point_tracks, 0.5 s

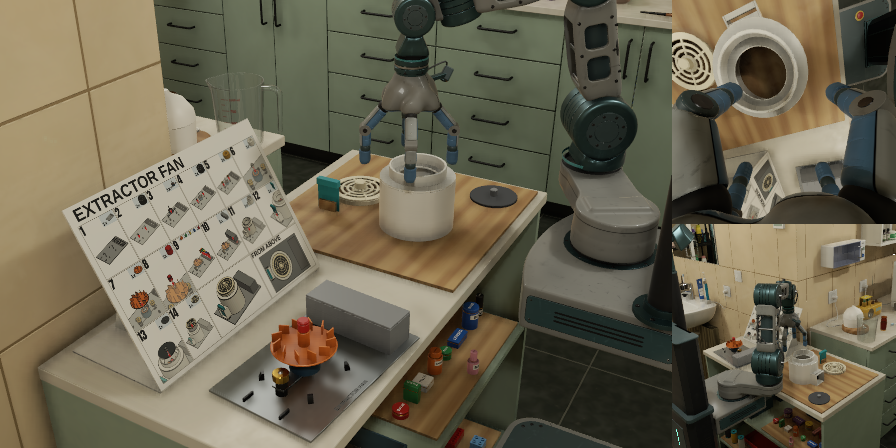R 132 -125 1510, 1 88 47, -4 47 -88, 137, tips 0 -78 157, 78 0 157, 0 78 157, -78 0 158. Base. Camera 797, -1 -88 -47
0: (409.5, 92.0, 1.454)
1: (405.9, 138.5, 1.579)
2: (409.0, 172.8, 1.441)
3: (0.000, -0.078, 0.157)
4: (0.078, 0.000, 0.157)
5: (0.000, 0.078, 0.157)
6: (-0.078, 0.000, 0.158)
base: (0.000, 0.000, 0.000)

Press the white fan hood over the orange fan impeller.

0: (420.0, 80.6, 1.515)
1: (403.4, 126.3, 1.639)
2: (432.9, 157.3, 1.505)
4: (0.079, 0.000, 0.157)
6: (-0.079, 0.000, 0.158)
